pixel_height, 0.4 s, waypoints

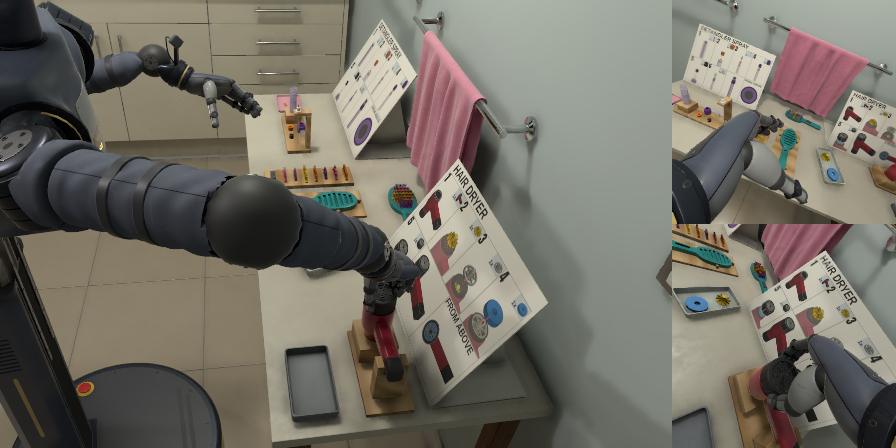R 130 754 722, 0 100 0, 61 0 79, 52, tips 15 12 124, 24 79 125, 7 79 125, -10 43 56, -22 42 51. L -192 657 1185, 55 58 -61, -74 0 -67, 96, tips 15 12 123, 21 -106 124, 4 -106 125, -13 -107 122, -28 -104 102. Base. Camera 909, 4 63 77, 100 -6 0

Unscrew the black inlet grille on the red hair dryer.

R381295155499467499485t503537490i498480497m500481495r500500500l501500500 L236115252 B500500500
